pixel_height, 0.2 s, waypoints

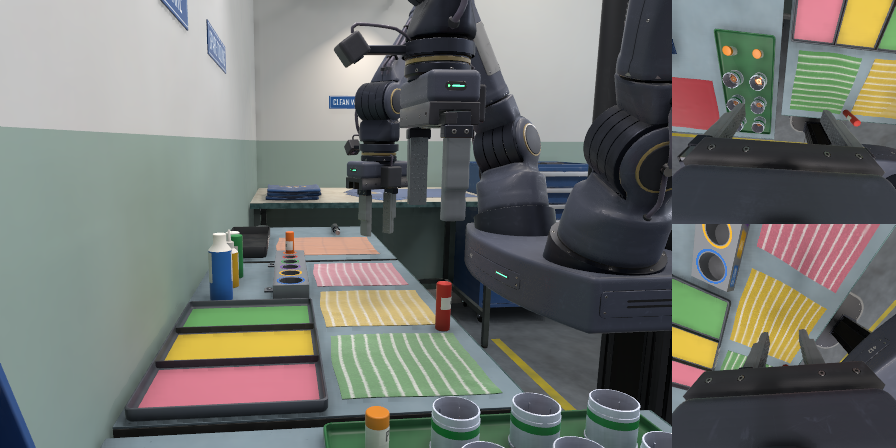R 75 154 894, 0 100 0, 81 0 59, 42. L 99 58 504, 0 100 0, -11 0 99, 110. Base. Camera 291, 0 16 99, 100 0 0

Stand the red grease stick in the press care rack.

R416235137500500499503 L432199233500500500500 B500500500
